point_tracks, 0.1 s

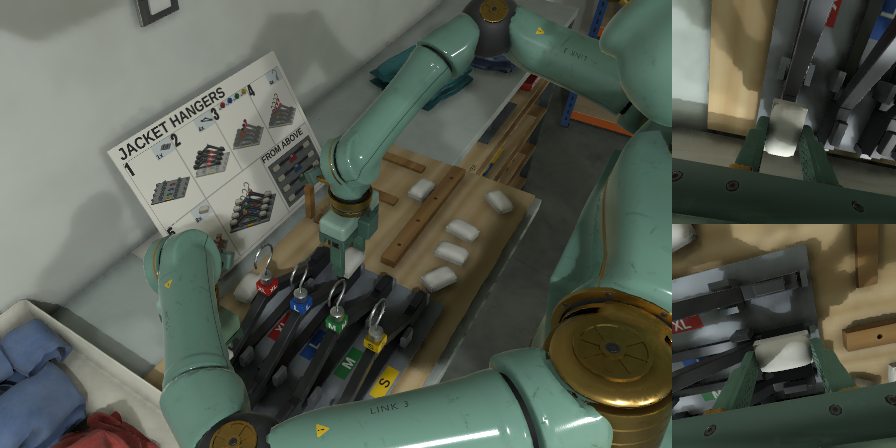R 23 57 979, 0 72 69, 54 -58 61, 57. L -186 199 837, 1 72 69, 84 37 -39, 33. Base. Camera 807, -1 -72 -69
0: (349.0, 204.1, 0.896)
1: (336.1, 269.9, 0.955)
2: (359.5, 242.5, 1.002)
10: (195.1, 307.5, 0.754)
11: (223.2, 365.9, 0.827)
12: (196.3, 349.3, 0.848)
base: (0.000, 0.000, 0.000)

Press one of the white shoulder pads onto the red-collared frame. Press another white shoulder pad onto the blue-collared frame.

0: (349.6, 206.7, 0.900)
1: (338.3, 270.1, 0.963)
2: (358.6, 246.4, 1.004)
10: (195.6, 310.0, 0.758)
11: (215.0, 362.8, 0.837)
12: (204.7, 356.4, 0.846)
